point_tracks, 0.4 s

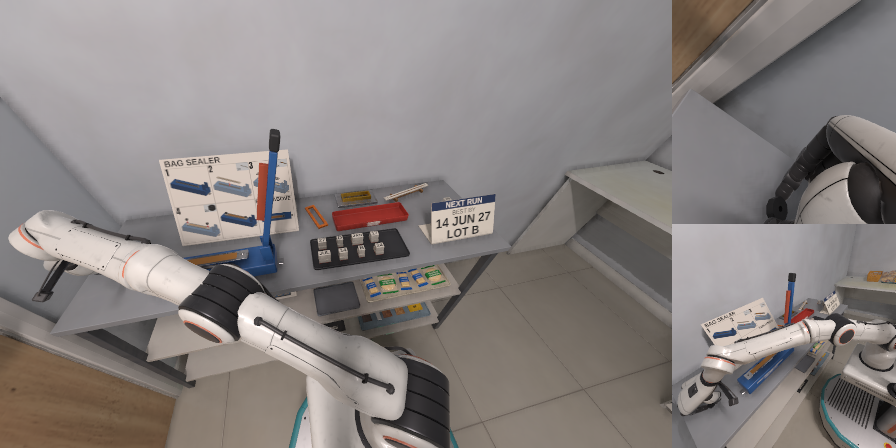R -693 147 685, 5 44 90, -99 -7 9, 11, tips 21 43 177, 22 87 178, 10 64 89, -14 61 80, -31 60 72. Base. Camera 1425, 0 -72 -69
0: (64.0, 259.3, 0.577)
1: (113.0, 271.4, 0.683)
2: (103.8, 270.5, 0.686)
3: (0.021, 0.043, 0.177)
4: (0.022, 0.087, 0.178)
5: (0.010, 0.064, 0.089)
6: (-0.014, 0.061, 0.080)
7: (-0.031, 0.060, 0.072)
base: (0.000, 0.000, 0.000)

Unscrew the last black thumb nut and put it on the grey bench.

0: (70.9, 264.3, 0.591)
1: (115.8, 275.2, 0.698)
2: (110.0, 274.6, 0.700)
3: (0.022, 0.055, 0.174)
4: (0.023, 0.077, 0.175)
6: (-0.015, 0.061, 0.080)
7: (-0.030, 0.059, 0.073)
